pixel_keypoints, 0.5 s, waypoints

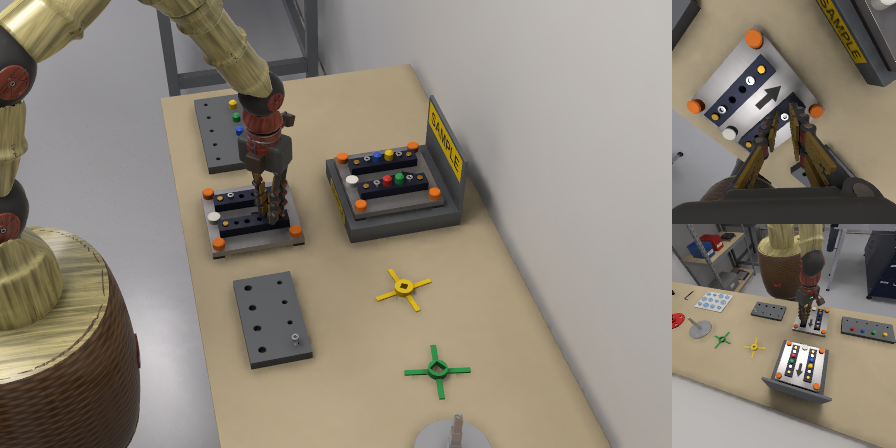R -131 -31 1810, 0 72 69, 90 30 -32, 19. Base. Camera 1298, 0 -72 -69

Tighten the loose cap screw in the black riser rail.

R430405499426482491441468508 B500500500
